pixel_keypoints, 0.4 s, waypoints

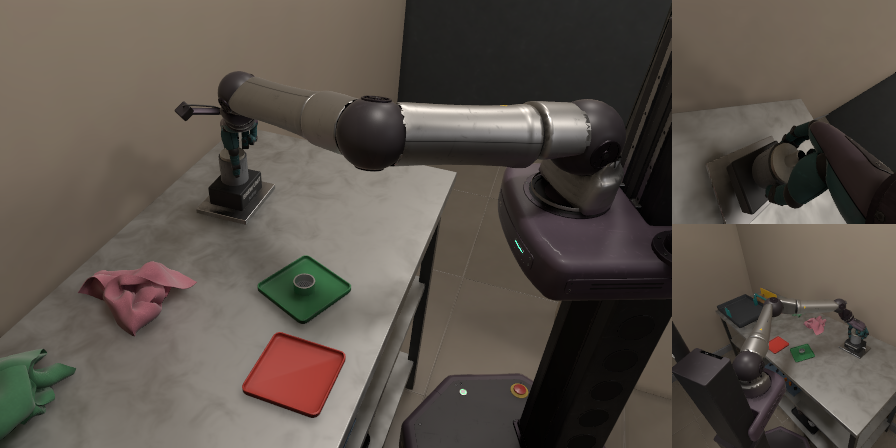R -217 -134 1255, -2 80 61, -24 -59 77, 53, tips 16 10 125, 23 79 126, 6 78 125, -10 40 65, -21 39 60. Base. Camera 766, 2 -79 -61

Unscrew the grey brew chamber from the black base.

R393329500408413512390400488t501527495i499483497m500485496r500500496l501500496 B500500500
